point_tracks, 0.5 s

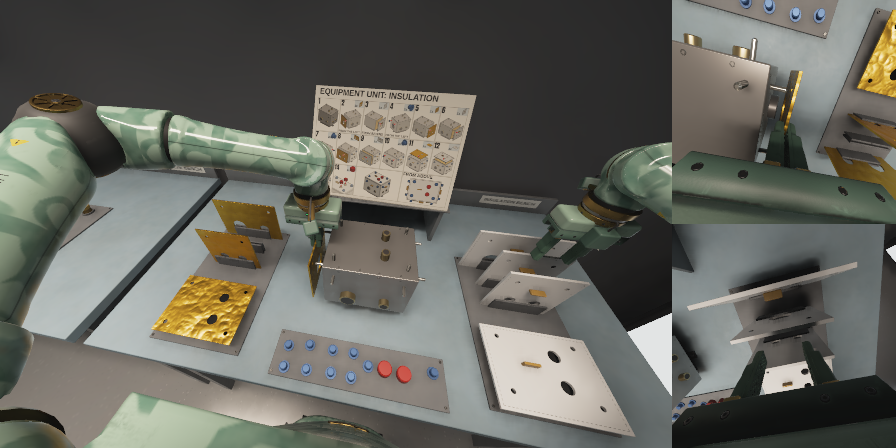R 468 68 483, 1 70 71, 98 12 -13, 50. L -46 40 532, 0 70 72, -98 -13 12, 3. Base. Camera 575, 0 -70 -71
0: (598.0, 214.0, 0.398)
1: (533.9, 252.4, 0.488)
2: (570.1, 257.0, 0.479)
10: (311.9, 201.0, 0.446)
11: (310.9, 239.1, 0.533)
12: (320.3, 240.4, 0.530)
base: (0.000, 0.000, 0.000)

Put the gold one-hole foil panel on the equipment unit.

0: (598.0, 214.0, 0.398)
1: (533.8, 252.3, 0.488)
2: (570.0, 256.9, 0.479)
10: (317.4, 201.8, 0.444)
11: (316.5, 240.0, 0.531)
12: (324.8, 241.1, 0.529)
